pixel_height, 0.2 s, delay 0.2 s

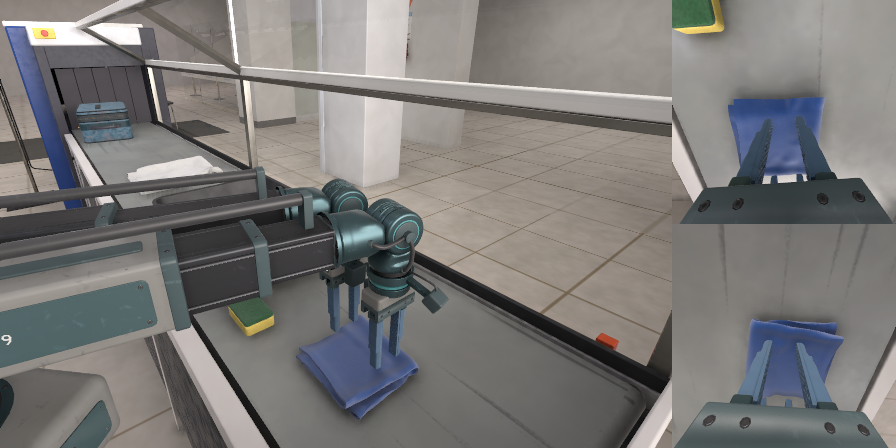R 78 467 483, 0 100 0, -78 0 -62, 34. L 11 467 574, 1 100 0, 78 -1 63, 34. Camera 529, 0 42 91, 100 1 0

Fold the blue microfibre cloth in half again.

R352372061500500500500 L313333061500500500500
